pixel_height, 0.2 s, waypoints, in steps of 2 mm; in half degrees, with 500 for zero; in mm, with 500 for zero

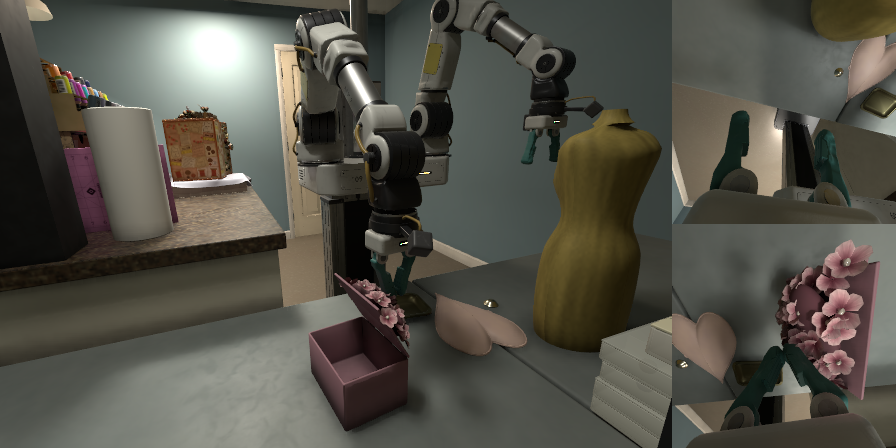R 78 219 432, 0 100 0, -90 0 -44, 0. L 467 62 732, 0 100 0, -94 0 -34, 72. Camera 1107, -1 26 97, 100 4 0

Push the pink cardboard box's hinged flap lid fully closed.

R377291444500500500500 L541157522
